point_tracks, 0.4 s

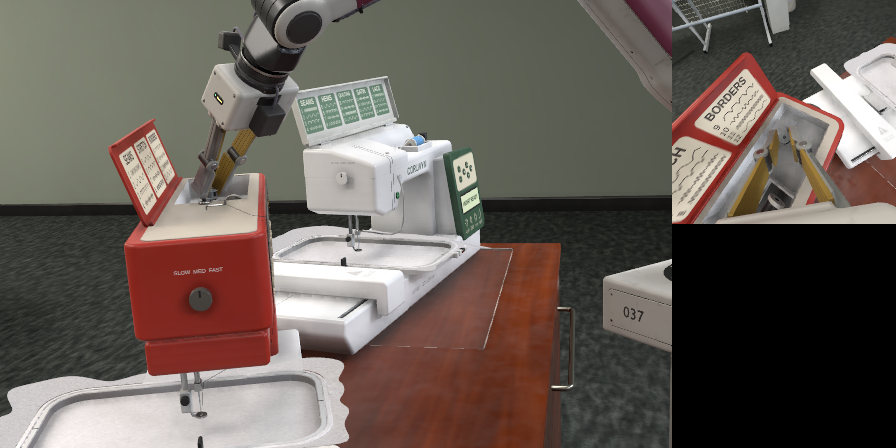R -165 -57 1113, -41 68 61, 70 -20 69, 19. Camera 467, -7 -97 -21
0: (241.5, 111.8, 1.040)
1: (199.3, 182.9, 1.099)
2: (222.4, 178.2, 1.126)

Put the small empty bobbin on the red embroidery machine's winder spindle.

0: (241.6, 112.2, 1.040)
1: (195.9, 184.1, 1.095)
2: (225.8, 178.0, 1.130)
